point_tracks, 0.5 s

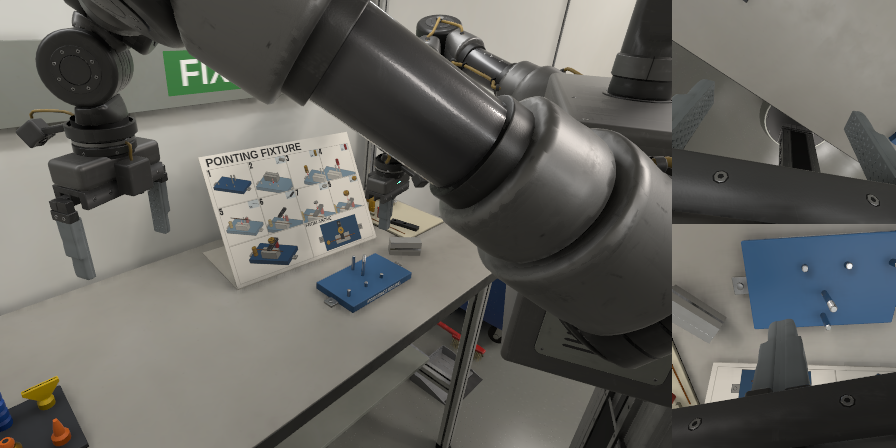R 109 -1 969, -4 89 45, -59 34 -73, 0. L -259 24 530, -4 89 46, 37 -41 83, 110. Base. Camera 575, 4 -89 -46
0: (388.5, 172.4, 0.915)
1: (385.6, 221.1, 0.977)
2: (381.1, 224.1, 0.962)
10: (105.5, 148.4, 0.475)
11: (162.7, 221.2, 0.584)
12: (79.6, 268.9, 0.476)
base: (0.000, 0.000, 0.000)

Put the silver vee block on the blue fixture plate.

0: (391.6, 173.5, 0.941)
1: (390.1, 215.4, 1.029)
2: (389.8, 230.3, 0.960)
10: (106.3, 147.9, 0.475)
11: (163.3, 220.8, 0.584)
12: (80.3, 268.3, 0.476)
